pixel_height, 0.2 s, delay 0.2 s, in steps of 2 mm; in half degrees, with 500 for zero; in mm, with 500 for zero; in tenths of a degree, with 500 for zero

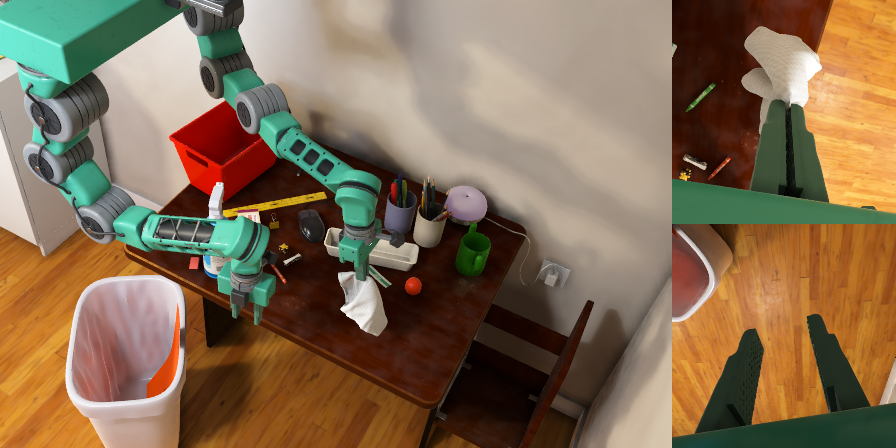R -100 1269 970, 0 100 -1, 95 0 -32, 39. L 149 1214 1049, 13 99 -11, -48 -3 -88, 2. Base. Camera 2184, 5 70 71, 100 -7 0

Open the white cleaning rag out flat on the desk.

R246317458 L348282468503501502498 B500500500
